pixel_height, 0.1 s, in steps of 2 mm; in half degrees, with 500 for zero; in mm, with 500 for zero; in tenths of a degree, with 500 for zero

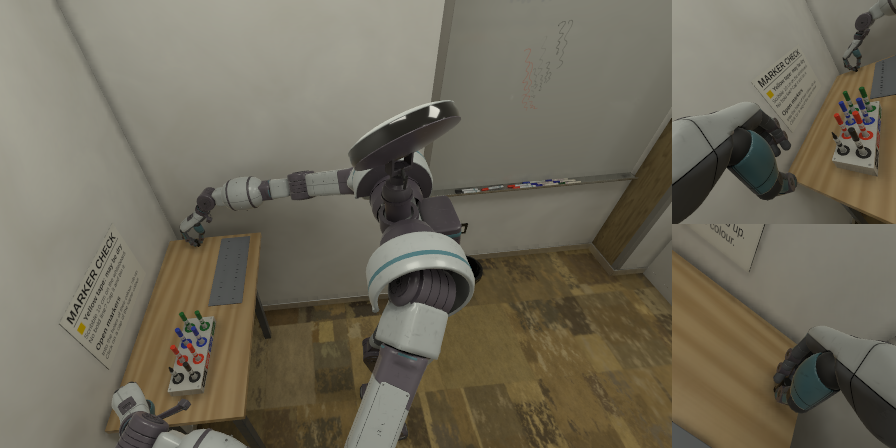R -724 1219 1193, 0 100 1, -98 0 -18, 5, tips 21 45 153, 34 69 155, 9 73 154. L -574 1008 363, -24 95 17, 73 30 -62, 40, tips 21 -28 153, 34 -88 154, 9 -88 154. Base. Camera 2056, -3 69 72, 100 5 0

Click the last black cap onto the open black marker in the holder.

R195237428500500500495t501507498i499496499m500497499 L141407524500500500501t500500500i500501500m500501500 B500500500
